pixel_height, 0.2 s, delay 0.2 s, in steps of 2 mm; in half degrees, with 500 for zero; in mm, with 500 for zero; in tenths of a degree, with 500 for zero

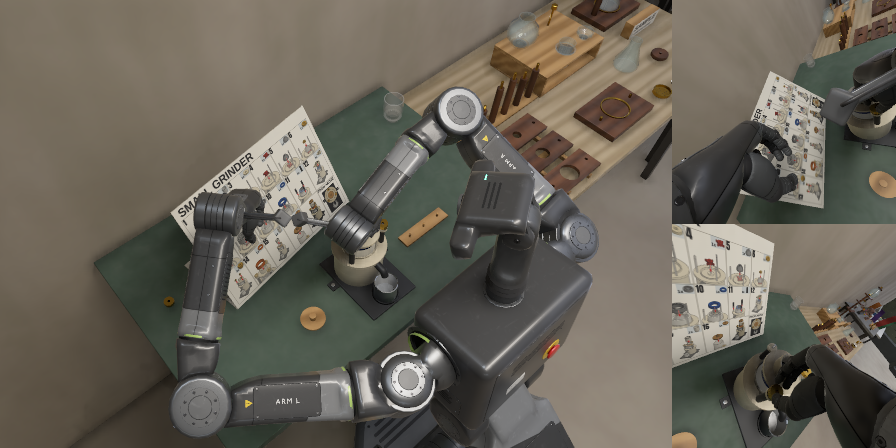R 27 1082 712, 0 100 0, 25 0 97, 12, tips 16 33 125, 23 61 125, 6 60 126, -10 40 66, -21 40 59. L -176 986 677, 0 100 0, -9 0 -100, 26, tips 16 -27 124, 24 -67 126, 6 -68 125, -10 -40 66, -22 -39 60. Base. Camera 2078, -1 82 57, 100 1 0

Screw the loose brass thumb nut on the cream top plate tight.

R351240498500382500500t500501500i500500500m500500500r500500499l500500499 L253228546500500500501t500500500i500500500m500500500r500499499l500500500 B500500500
